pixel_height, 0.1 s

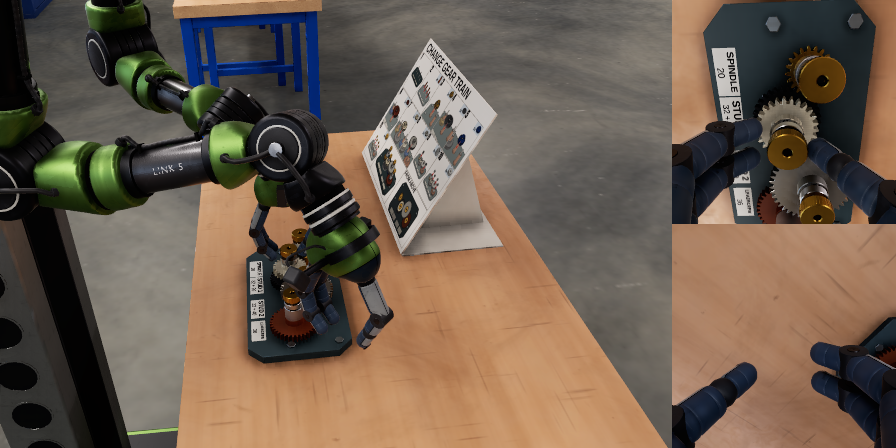R -1 536 614, 0 100 0, -79 0 61, 38, tips 0 -28 145, 12 27 146, -12 27 146. L -93 613 901, -1 100 0, 100 1 0, 32, tips 0 25 146, 12 -24 147, -12 -24 147. Base. Camera 698, -1 53 85, 100 2 0

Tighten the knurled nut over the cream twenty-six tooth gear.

R344326162500500500499t500500500i500499500m500500500 L287246086500439499499t500500500i500500500m500500500
